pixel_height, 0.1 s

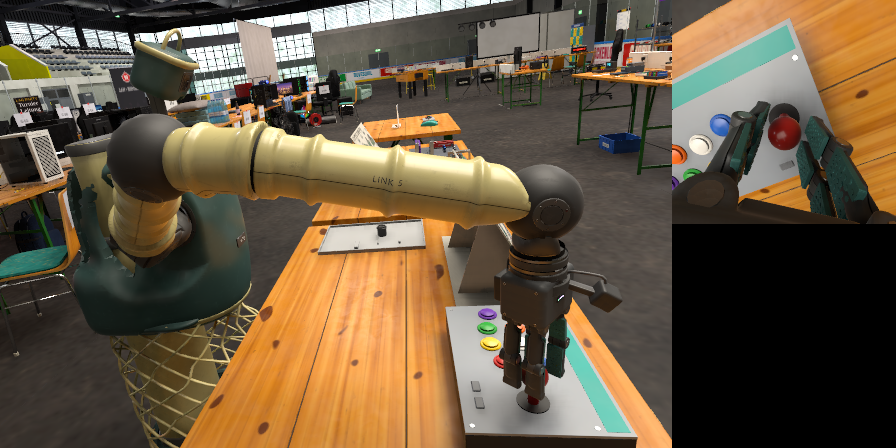R 211 402 453, 0 100 0, -77 0 -64, 42. Base. Camera 515, -5 34 94, 99 13 0

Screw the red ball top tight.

R533367113500500500485 B500500500
